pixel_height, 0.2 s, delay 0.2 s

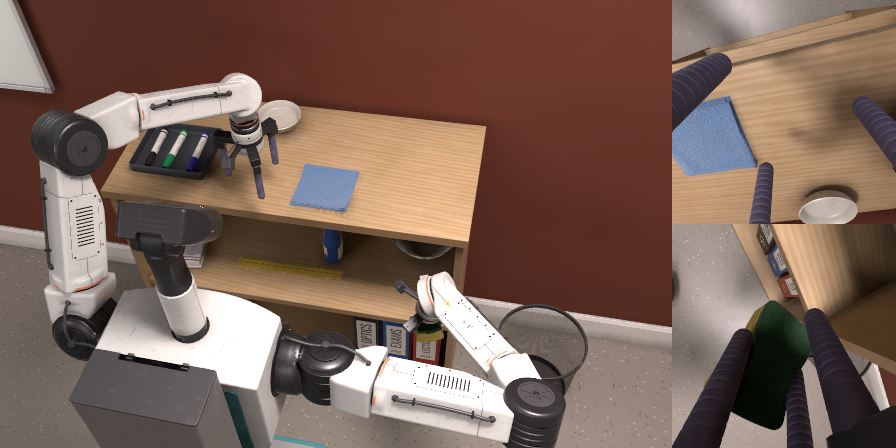R 128 1582 1056, -7 93 37, -16 -37 91, 53. L -264 1265 1261, 0 100 0, -97 0 23, 116. Camera 1731, -4 75 66, 100 6 0

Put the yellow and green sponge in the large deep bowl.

R420299135519522494499 L254174466500500500500
